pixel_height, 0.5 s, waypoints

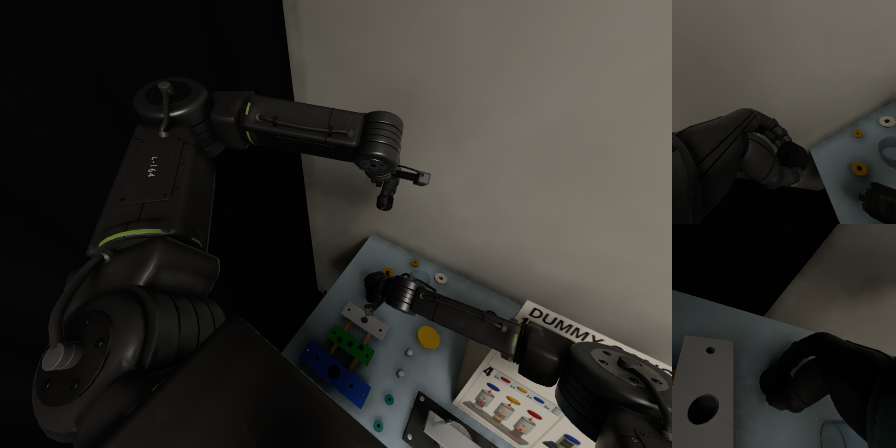R 110 635 315, 0 100 0, -28 0 96, 32, tips 12 17 104, 20 62 105, 5 61 105, -8 34 52, -17 33 46. L 116 335 403, 0 100 0, -43 0 -90, 31, tips 13 -16 104, 20 -59 105, 6 -60 105, -8 -35 47, -18 -35 42. Base. Head 35 46. Camera 657, 0 72 69, 100 0 0

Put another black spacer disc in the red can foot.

R389285087500500500485t501512498i499493499m500494499r499501496l500501497 L424205332500527500485t500485497i499507499m500508498r500500500l500500500 B500500500
